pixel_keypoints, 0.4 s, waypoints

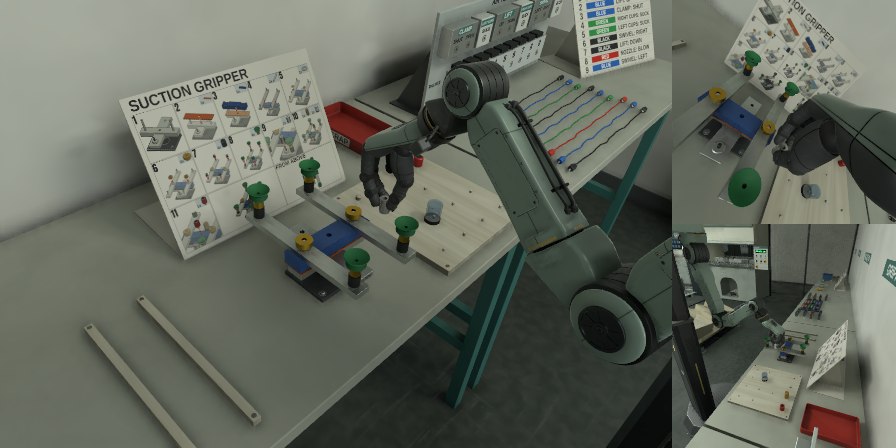R 87 -45 920, -2 80 59, -70 -43 57, 8, tips 20 43 148, 31 69 150, 8 69 149, -14 51 67. Base. Camera 669, 6 -78 -62

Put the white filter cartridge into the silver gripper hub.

R527410446530510450521502446t501508497i499495498m500497499r500500500 B500500500
